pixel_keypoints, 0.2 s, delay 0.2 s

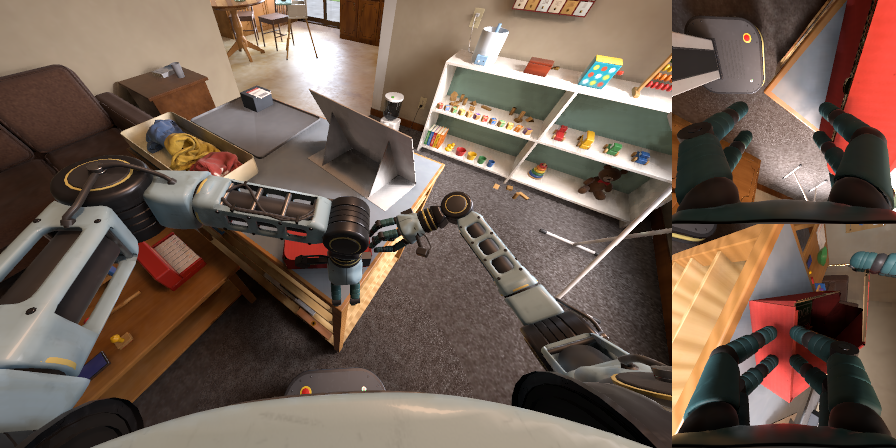R 109 49 628, -82 39 42, -57 -46 -68, 12, tips 19 -15 131, 19 14 131, -19 14 131, -19 -14 131. L 16 130 511, 0 58 82, -7 -82 58, 73, tips 18 44 131, 19 -45 131, -19 -45 131, -19 43 131. Base. Head -3 53. Camera 1417, 0 -61 -80

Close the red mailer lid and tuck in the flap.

R579501502539528498535523507t500500500i500497500m500497499r500500500 L507542536503549531507609527t500502500i500500500m500499500r500505500 B500500500
